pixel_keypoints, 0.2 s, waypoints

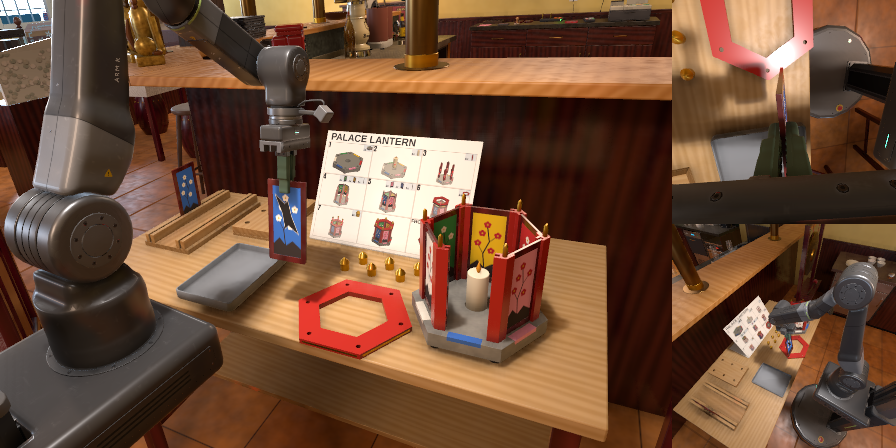R -98 -74 941, -2 96 27, -43 23 -87, 4. Base. Camera 610, -7 -90 -44

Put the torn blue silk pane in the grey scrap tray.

R420379585419463563415464569 B500500500
